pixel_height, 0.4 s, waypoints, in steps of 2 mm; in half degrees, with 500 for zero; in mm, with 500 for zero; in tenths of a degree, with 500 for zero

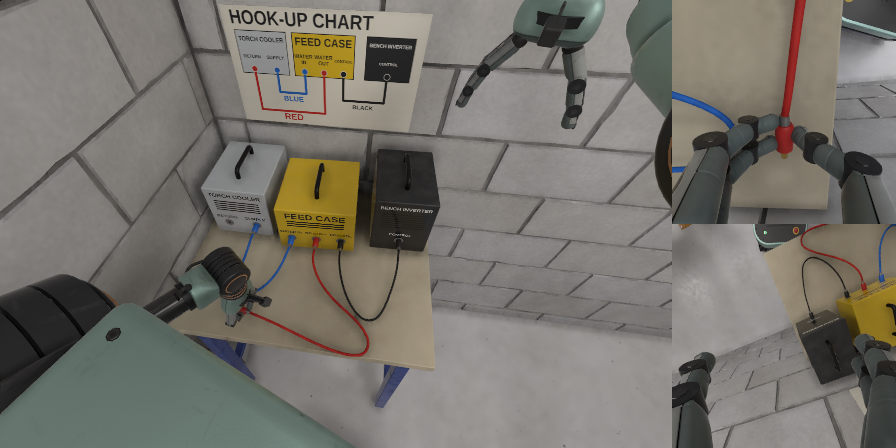R 268 232 426, 0 100 -1, -88 0 47, 126, tips 0 -75 146, 12 74 147, -12 74 147. L -238 732 331, -12 99 11, -30 7 -95, 10, tips 0 15 144, 12 -12 146, -12 -13 146. Base. Camera 1603, 0 76 64, 100 0 0

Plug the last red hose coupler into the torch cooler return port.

R514105686 L241306438499502500490t500482492i500515494m500515494 B500500500
